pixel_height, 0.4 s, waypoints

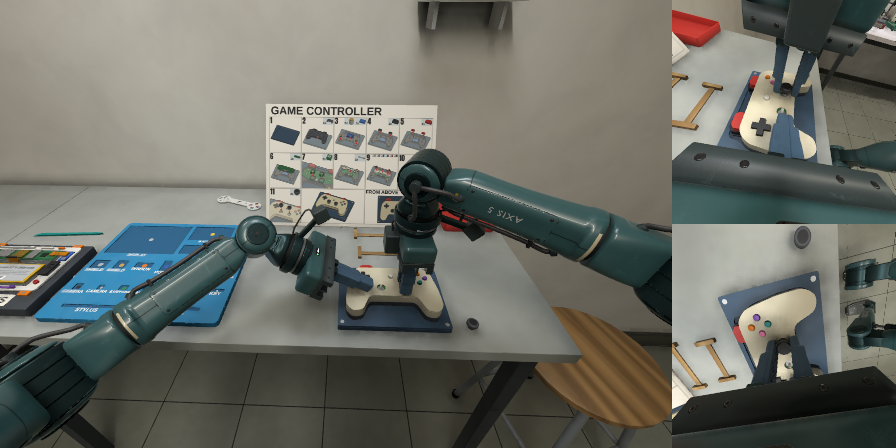R 123 393 375, 0 100 0, -4 0 -100, 19. L 52 396 374, 88 48 -3, -4 1 -100, 0. Base. Head 0 36. Camera 450, 0 58 81, 100 0 0

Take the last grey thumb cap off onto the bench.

R404278062500501500492 L363287041498499504501 B500500500
